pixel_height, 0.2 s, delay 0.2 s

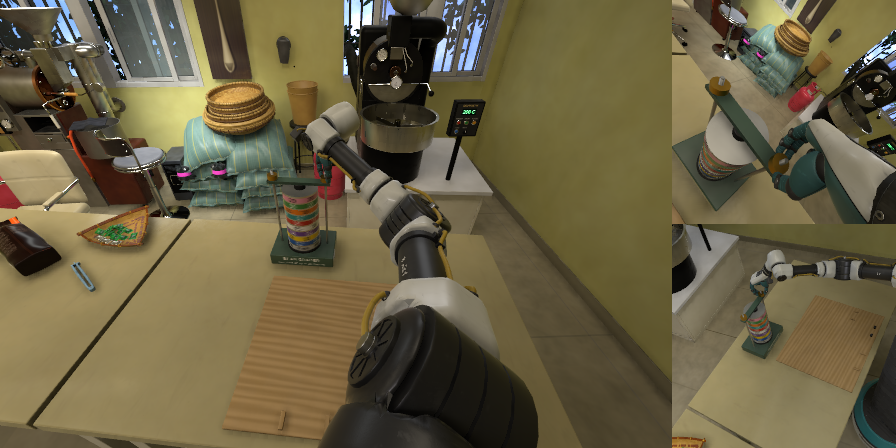R -32 424 759, 1 100 0, -27 0 96, 24, tips 13 28 124, 24 66 125, 6 66 126, -10 41 63, -21 39 57. Base. Head -62 38. Camera 748, 0 63 78, 100 0 0

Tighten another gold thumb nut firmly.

R325175324501578500485t505521494i498490497m500489496r500500495l501501497 B500500500 E501500
